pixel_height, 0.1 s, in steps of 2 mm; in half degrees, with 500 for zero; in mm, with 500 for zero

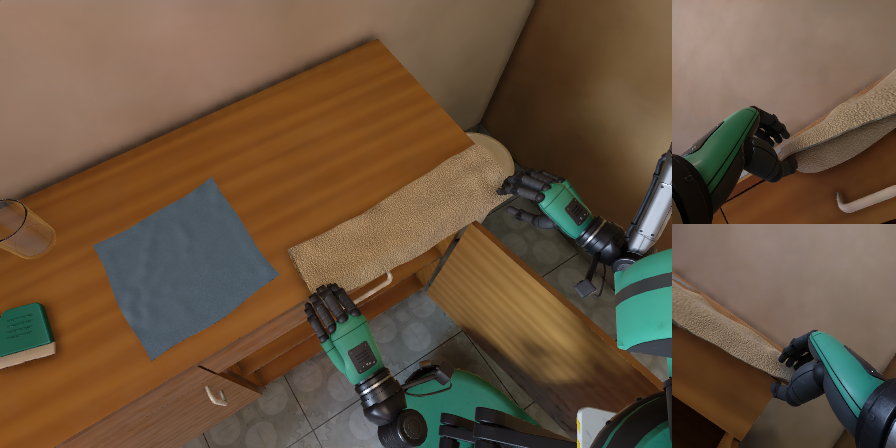R 324 712 393, -55 65 52, -46 -76 46, 34, tips 15 23 124, 21 72 126, 4 72 125, -13 72 122, -28 74 109. L -10 705 195, -43 53 73, 27 85 -46, 34, tips 15 -22 124, 21 -71 126, 4 -71 125, -12 -72 122, -28 -74 110. Camera 1518, -1 90 44, 100 1 0

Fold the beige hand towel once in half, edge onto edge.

R505197402499500499501t500500500i500500500m500500500r500501500l500500500 L330297407501500500501t500500500i500500500m500500500r500500500l500500500
